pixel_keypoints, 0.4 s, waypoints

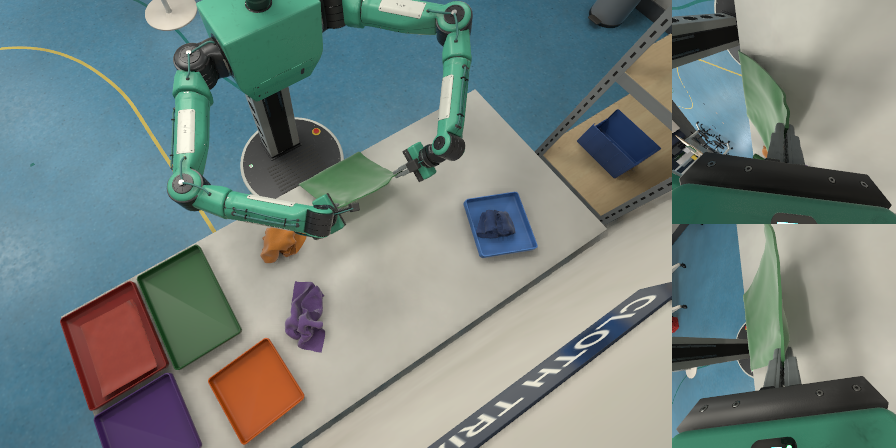R 2 -52 1164, 23 -22 95, 49 87 8, 3. L 207 -169 1204, -56 26 79, 49 87 7, 3. Base. Camera 2015, -1 -35 -94

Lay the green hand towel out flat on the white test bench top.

R503527558509508552510513552 L595447555568463550567458550 B500500500
